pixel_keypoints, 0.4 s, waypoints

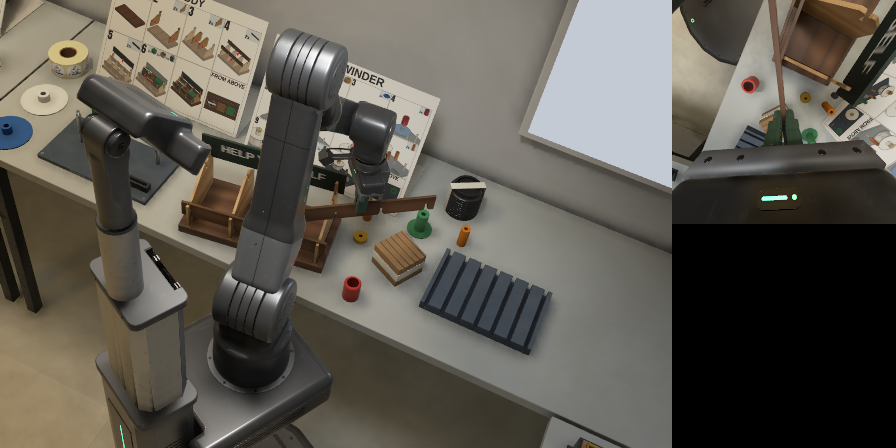R 51 -40 1767, -10 64 76, -21 -76 62, 5. Base. Camera 1507, 11 -64 -76

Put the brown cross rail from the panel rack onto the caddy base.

R464363512459429512461418510 B500500500
